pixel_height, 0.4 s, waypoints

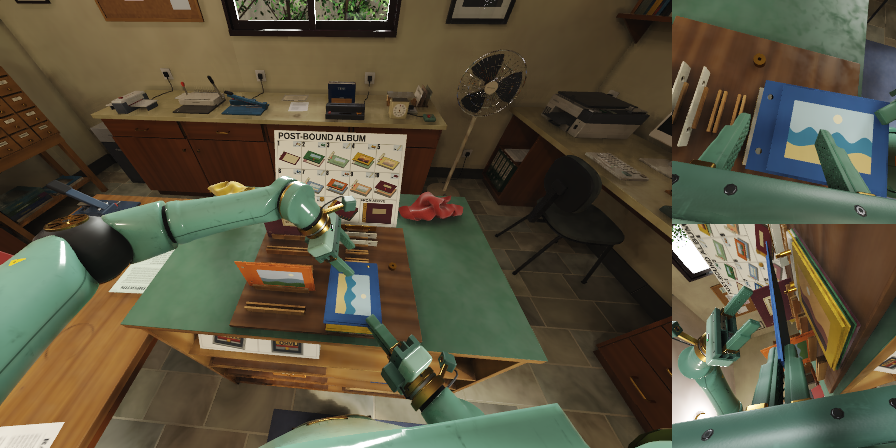R 77 487 181, -55 10 83, -1 99 -13, 4. L 31 447 321, 56 83 -6, -8 -1 -100, 69. Base. Head -7 46. Camera 569, 0 72 70, 100 0 0

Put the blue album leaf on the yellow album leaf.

R370320072500500500496 L348257123 B500500500 E500500
